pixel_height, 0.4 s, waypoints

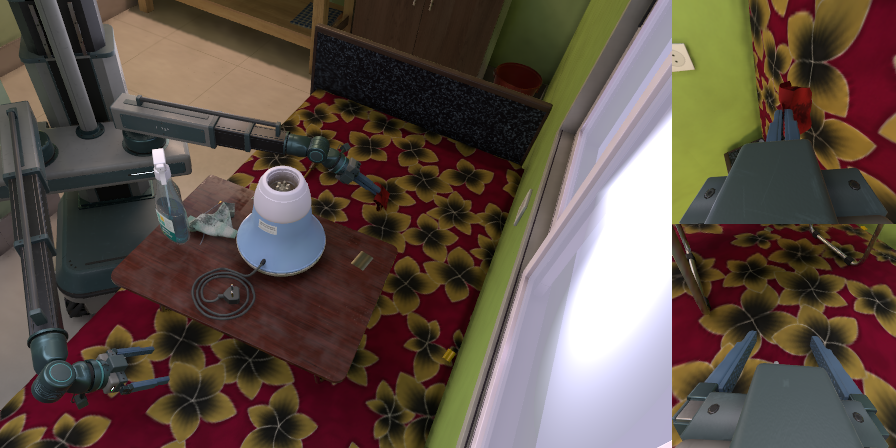R -320 1166 520, 64 62 46, 58 1 -81, 80. L 248 1143 1150, 84 52 -15, -51 85 10, 2. Camera 1245, 8 75 65, 99 -10 0

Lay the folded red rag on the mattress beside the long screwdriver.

R155364079 L355196052505500529498
